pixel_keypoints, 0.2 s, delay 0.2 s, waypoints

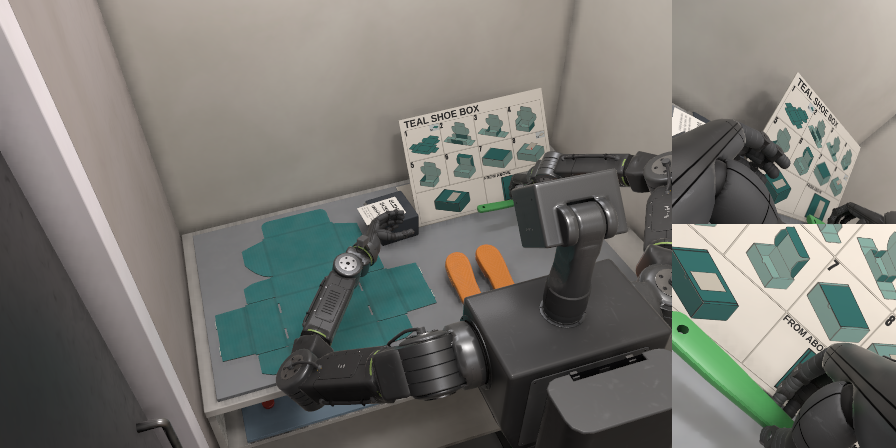R 492 -62 1680, 4 73 68, -27 -65 71, 14, tips 13 26 104, 18 53 105, 4 53 104, -10 52 102, -23 50 92. L 166 -2 1507, 96 -24 14, 26 63 -73, 54, tips 13 -6 104, 18 -72 105, 3 -72 105, -11 -73 102, -23 -74 91. Base. Camera 1203, -9 -74 -67

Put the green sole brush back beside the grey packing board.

R684421525679474528676467522t501523491i499488495m500494497r500496499 L520514499572510502563484498t500501500i500499500m500500500r500499500l500500501 B500500500
